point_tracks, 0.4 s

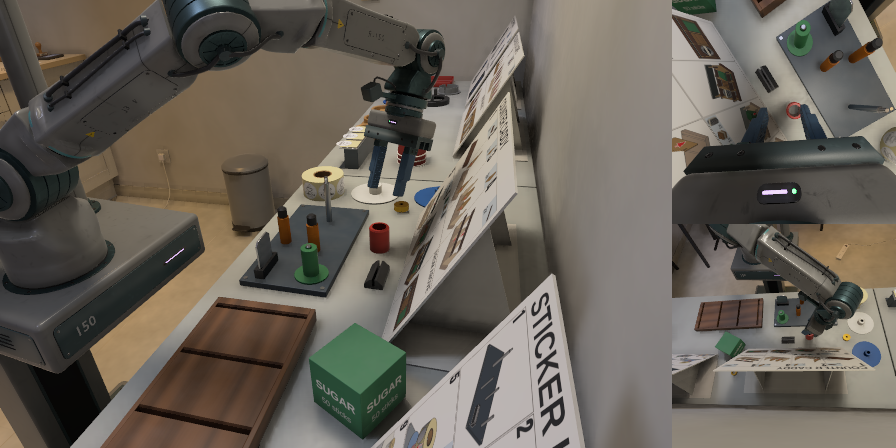R 87 -67 809, -21 95 22, -71 -30 63, 46. Camera 1235, -6 -87 -48
0: (401.9, 115.0, 0.783)
1: (400.5, 189.2, 0.788)
2: (370.8, 179.6, 0.830)

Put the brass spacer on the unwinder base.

0: (398.9, 131.1, 0.709)
1: (377.8, 209.6, 0.730)
2: (368.1, 191.9, 0.787)
